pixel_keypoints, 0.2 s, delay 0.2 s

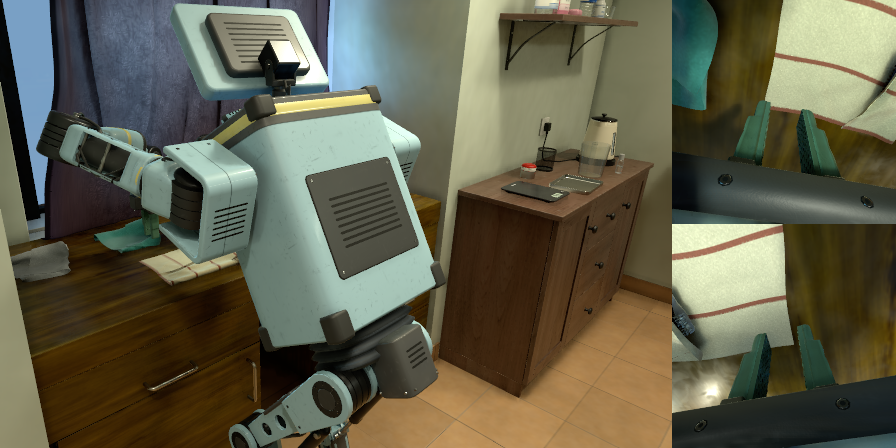R -377 -24 1577, -4 93 36, -73 -27 63, 26. L -509 22 1444, -3 94 35, 73 26 -64, 26. Base. Camera 1399, 4 -93 -36

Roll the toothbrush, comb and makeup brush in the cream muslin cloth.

R375444507381505507373498507 L314465513321529513313521512 B500500500
